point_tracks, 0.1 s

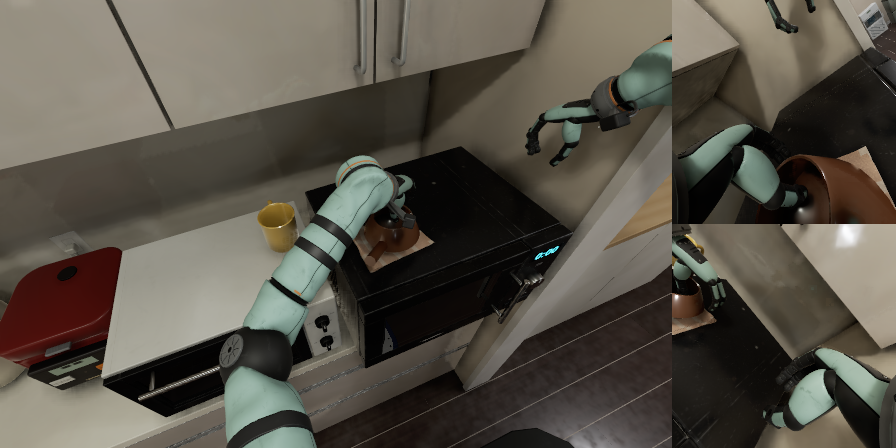R 382 -128 555, 8 69 72, -43 -62 65, 30, tips 13 18 104, 18 60 105, 3 60 105. L 139 -33 643, 20 54 82, -53 76 -38, 40, tips 13 -13 104, 18 -65 105, 3 -65 106. Camera 507, -7 -70 -71
0: (575.4, 86.8, 0.469)
1: (555.5, 159.9, 0.538)
2: (531.5, 146.9, 0.571)
3: (0.013, 0.018, 0.104)
4: (0.018, 0.060, 0.105)
5: (0.003, 0.060, 0.105)
10: (399.1, 168.7, 0.545)
11: (394.0, 218.1, 0.631)
12: (406.7, 197.3, 0.654)
13: (0.013, -0.013, 0.104)
14: (0.018, -0.065, 0.105)
15: (0.003, -0.065, 0.106)

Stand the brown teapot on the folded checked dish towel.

0: (575.5, 86.7, 0.469)
1: (555.6, 159.9, 0.538)
2: (531.6, 146.9, 0.571)
10: (399.0, 167.4, 0.541)
11: (394.0, 217.3, 0.628)
12: (406.7, 196.4, 0.651)
13: (0.013, -0.012, 0.104)
14: (0.017, -0.065, 0.105)
15: (0.004, -0.066, 0.106)
